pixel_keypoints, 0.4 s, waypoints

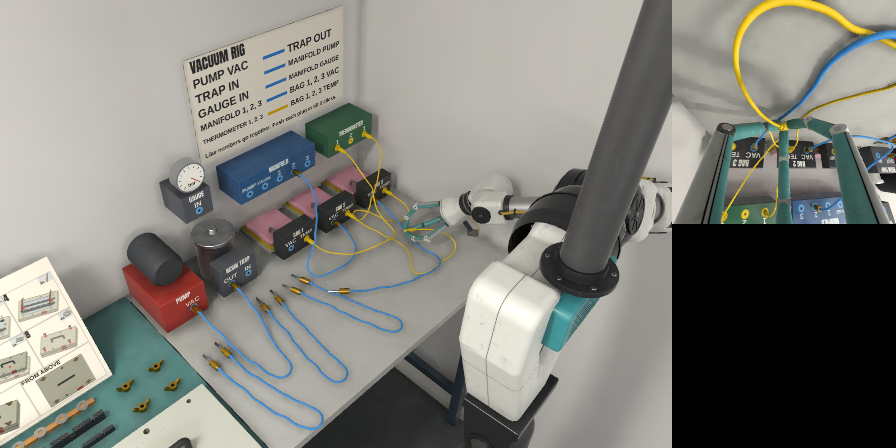R 206 15 1648, -63 31 71, -71 11 -69, 6, tips 0 -9 198, 9 6 199, -8 4 198. Base. Camera 1101, 0 -77 -64

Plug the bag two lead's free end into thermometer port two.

R601466478571480482566480486t500506498i491495497m508496497
